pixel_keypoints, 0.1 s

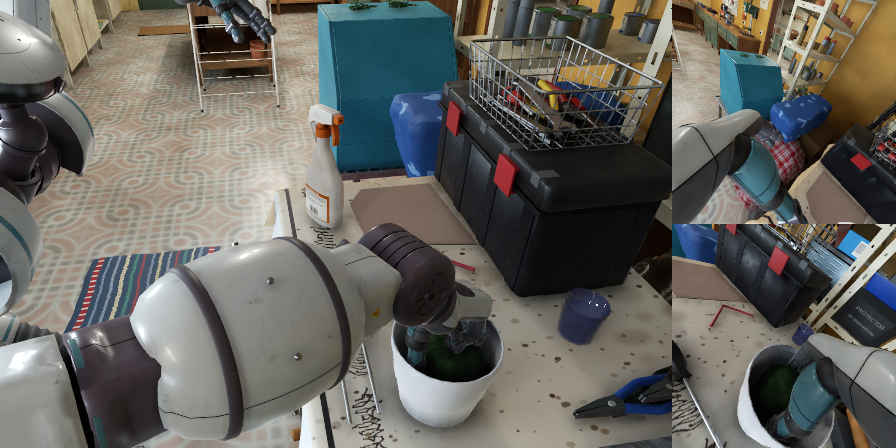R 151 184 690, 0 81 58, 84 -31 44, 53, tips 21 11 154, 21 116 157, 9 54 91. L -181 -416 1067, 66 74 9, -33 40 -86, 119, tips 21 13 152, 30 -130 154, 6 -130 154. Camera 648, 0 -81 -58

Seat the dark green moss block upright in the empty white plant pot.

R619596495585708494628672498t500498500i500508498m500500500 L379151500
